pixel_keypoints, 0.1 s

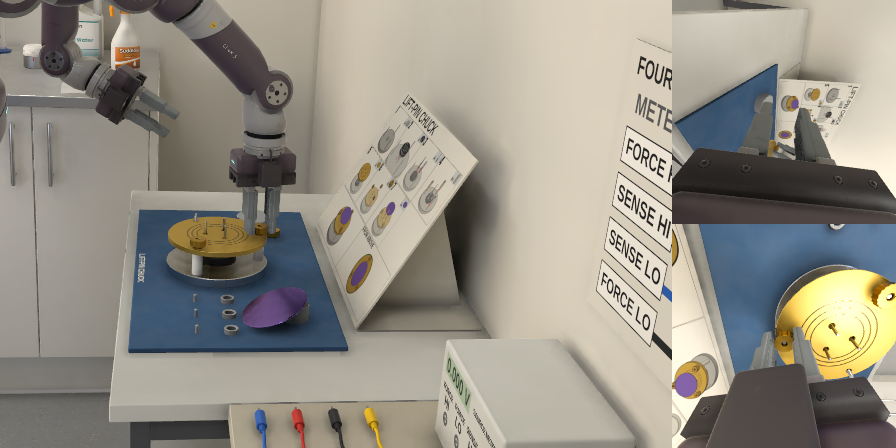R -121 1 1561, -7 93 35, -93 7 -37, 24. L -312 -189 1806, 85 51 11, 52 -79 -33, 30. Base. Camera 642, 8 -93 -35

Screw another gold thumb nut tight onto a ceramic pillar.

R427392500430501494418499506 L275295500 B500500500
